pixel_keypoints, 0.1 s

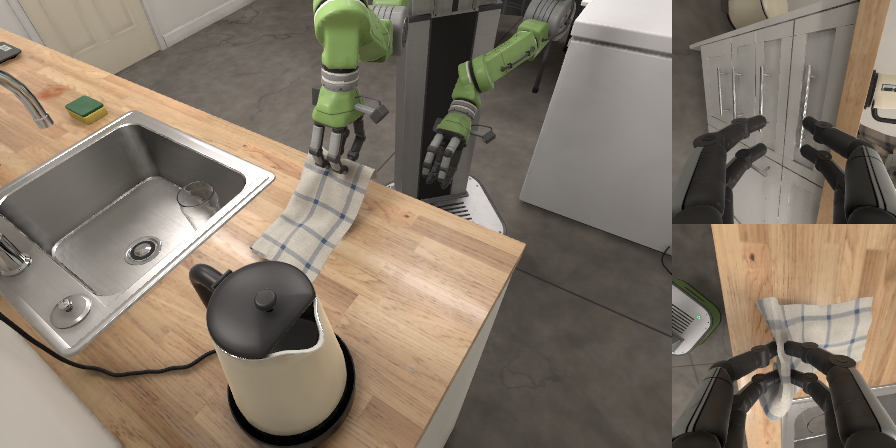R 4 -111 779, -2 76 65, -58 52 -63, 0, tips 18 -9 144, 18 7 143, -18 9 143, -18 -9 143. L 230 -108 976, -37 93 -2, -37 -17 -92, 39, tips 18 28 147, 18 -28 147, -18 -28 147, -18 28 147. Camera 1511, -9 -67 -74

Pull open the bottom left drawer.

R502307484501401481497406485t500521488i500473483m500471482r500529481 L617357500596423497600434503t500500500i500500500m500500500r500500500
